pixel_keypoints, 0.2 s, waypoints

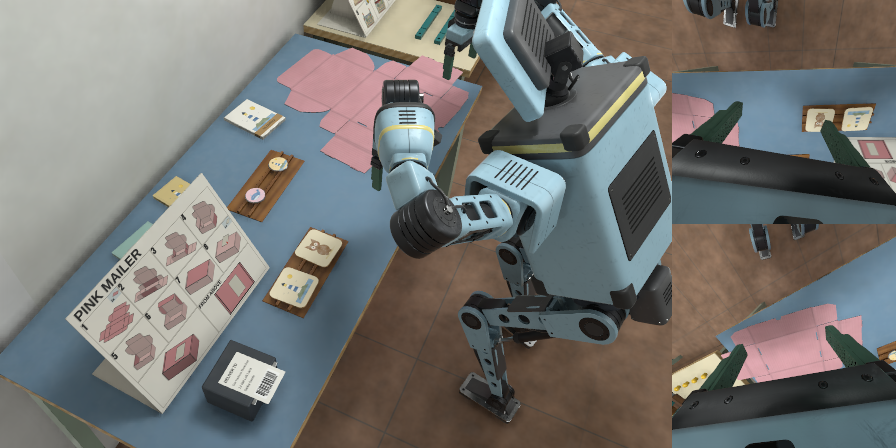R 322 -417 1605, 0 64 77, -65 59 -48, 110. L 130 -123 1407, 0 64 77, -65 59 -48, 110. Base. Camera 2041, 0 -64 -77

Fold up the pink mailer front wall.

R630198500 L560359500 B533469511
